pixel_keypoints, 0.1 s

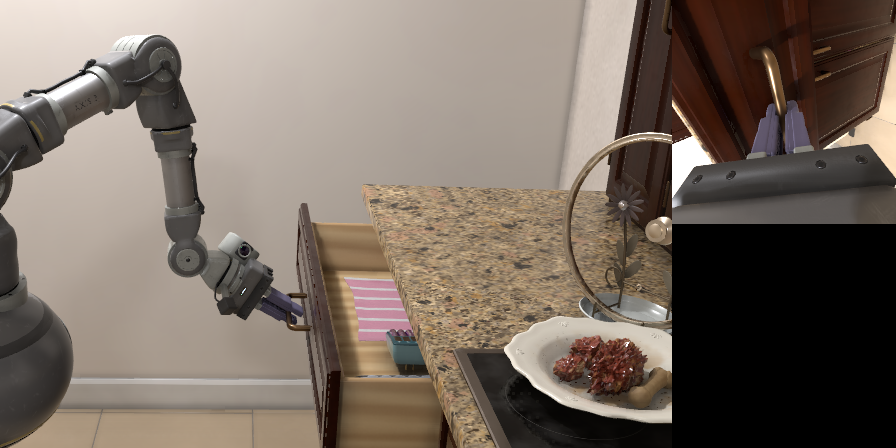R -78 165 1713, 83 50 26, -56 80 23, 11. Camera 785, 6 -94 -33

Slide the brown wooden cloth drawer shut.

R418586502476626503470638501
